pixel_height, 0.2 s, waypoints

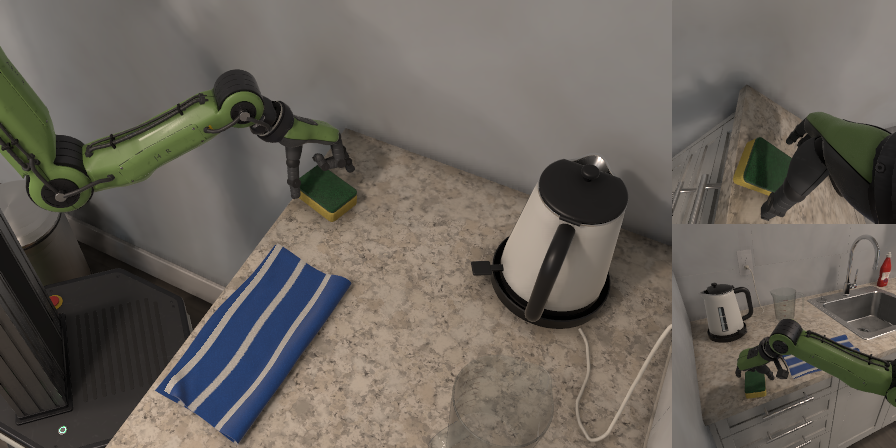R -23 899 832, 20 94 -28, 85 -3 52, 63, tips 15 -6 124, 15 100 125, 7 43 74, -10 40 66. Camera 951, 0 78 63, 100 0 0

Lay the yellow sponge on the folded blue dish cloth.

R324191021499500503499t500500500i500500500m500500500r500500500
